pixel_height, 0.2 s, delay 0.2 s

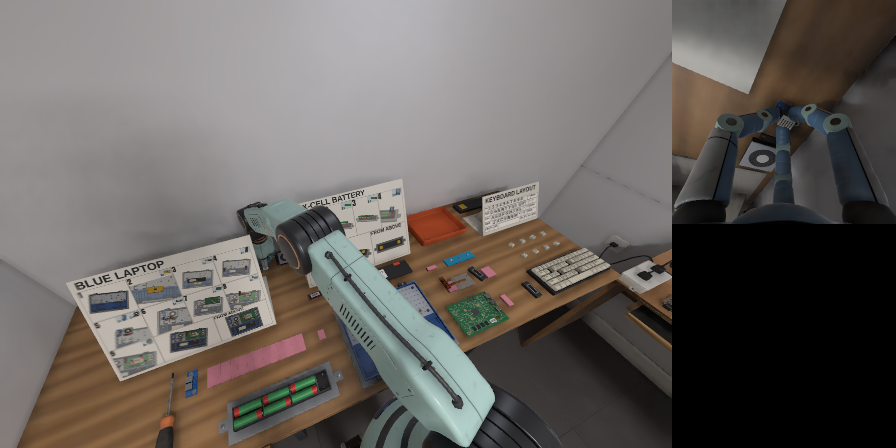R -268 734 547, -8 99 6, -34 -9 94, 14, tips 0 -14 146, 13 7 146, -14 7 147. Base. Camera 754, 0 70 72, 100 0 0

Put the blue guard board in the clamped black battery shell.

R268257052500495497486t500510495i488494494m514493493 B500500500
